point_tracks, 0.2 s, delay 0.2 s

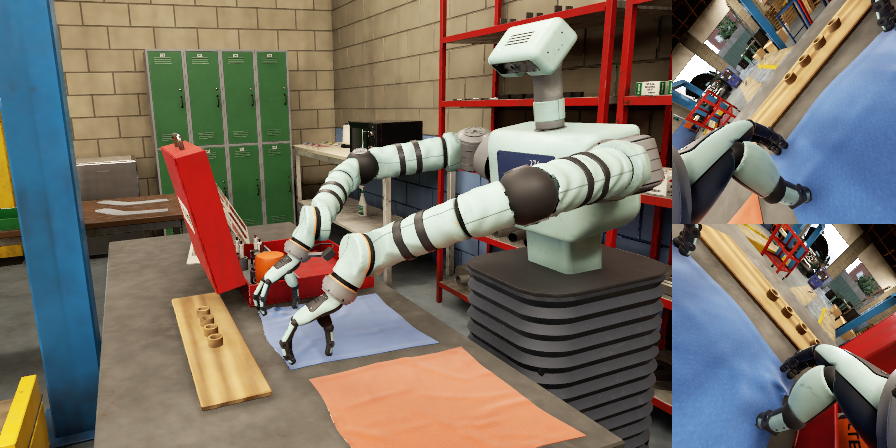R -125 183 1174, 3 98 22, -91 11 -39, 58, tips 12 4 104, 18 75 106, 3 75 105. L -46 231 953, 2 97 22, 96 -9 27, 55, tips 13 -6 105, 18 -74 106, 3 -74 105. Base. Camera 448, -3 -97 -22
0: (275.4, 253.7, 1.148)
1: (295.0, 302.9, 1.189)
2: (261.3, 309.1, 1.159)
3: (0.012, 0.004, 0.104)
4: (0.018, 0.075, 0.106)
5: (0.003, 0.075, 0.105)
10: (307.0, 288.5, 0.926)
11: (329.5, 348.7, 0.963)
12: (288.8, 355.1, 0.943)
13: (0.013, -0.006, 0.105)
14: (0.018, -0.074, 0.106)
15: (0.003, -0.074, 0.105)
base: (0.000, 0.000, 0.000)

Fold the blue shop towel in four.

0: (275.0, 254.8, 1.148)
1: (289.6, 304.8, 1.185)
2: (266.8, 309.1, 1.164)
3: (0.012, 0.016, 0.104)
4: (0.018, 0.065, 0.105)
5: (0.003, 0.065, 0.105)
10: (306.7, 290.3, 0.927)
11: (315.4, 352.5, 0.957)
12: (303.7, 354.4, 0.951)
13: (0.015, -0.040, 0.097)
14: (0.017, -0.048, 0.101)
15: (0.004, -0.056, 0.103)
